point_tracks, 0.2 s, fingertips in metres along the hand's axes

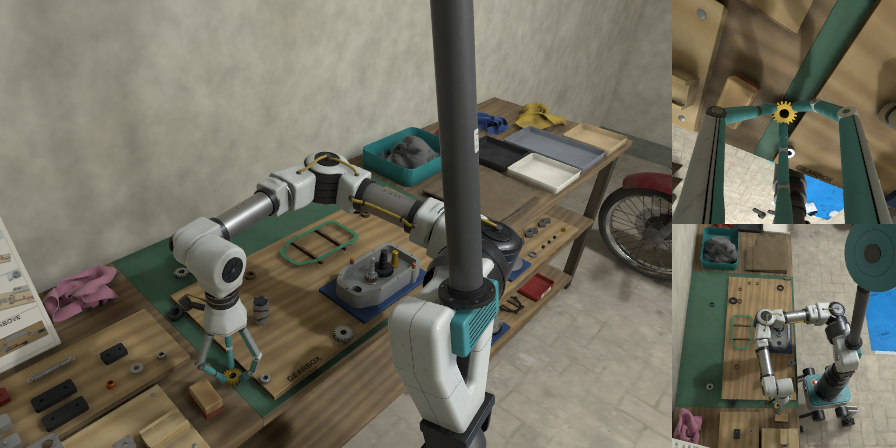R -213 306 1059, -3 83 56, 74 -36 57, 28, tips 0 -19 197, 19 10 198, -19 10 198. Base. Camera 872, 3 -83 -56
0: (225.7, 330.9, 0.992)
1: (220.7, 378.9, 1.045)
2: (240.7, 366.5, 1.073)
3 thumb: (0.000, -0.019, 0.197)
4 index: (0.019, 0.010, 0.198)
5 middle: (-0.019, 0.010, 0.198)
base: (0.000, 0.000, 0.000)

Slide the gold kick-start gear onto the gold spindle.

0: (225.8, 330.5, 0.990)
1: (223.8, 376.5, 1.048)
2: (237.6, 368.0, 1.067)
3 thumb: (0.000, -0.009, 0.194)
4 index: (0.001, 0.001, 0.192)
5 middle: (-0.001, 0.001, 0.192)
